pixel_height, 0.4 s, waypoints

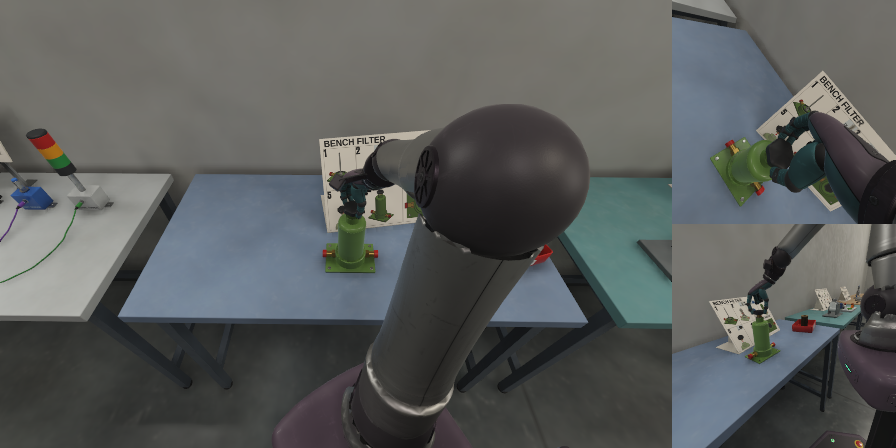R 45 522 547, 0 100 -1, -42 1 91, 41, tips 14 18 124, 24 75 125, 6 75 125, -9 41 58, -21 39 53. Base. Camera 743, 0 73 68, 100 0 0

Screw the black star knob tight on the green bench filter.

R352206220501557500485t506537488i498479495m500481494r499501499l500502498 B500500500
